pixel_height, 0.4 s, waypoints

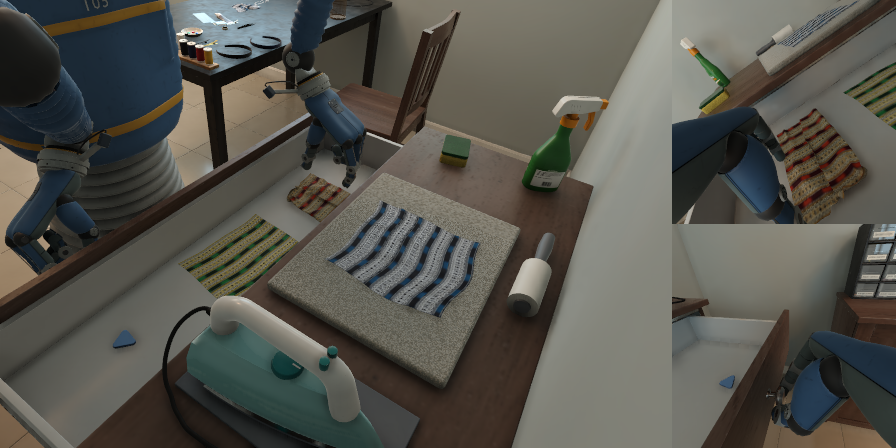R -455 693 587, 42 85 -32, -59 -1 -81, 7, tips 26 45 198, 33 84 199, 11 72 101, -19 69 90. L 47 685 1005, 1 100 -1, -84 1 54, 83, tips 26 14 197, 27 -120 200, 11 -70 119, -18 -65 106. Camera 730, 5 65 76, 100 -8 0

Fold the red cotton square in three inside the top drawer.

R079277041500499500493t503529492i503471486m500500500r500500500 L328171047500502500482t500483500i500505500m500500501r500500501
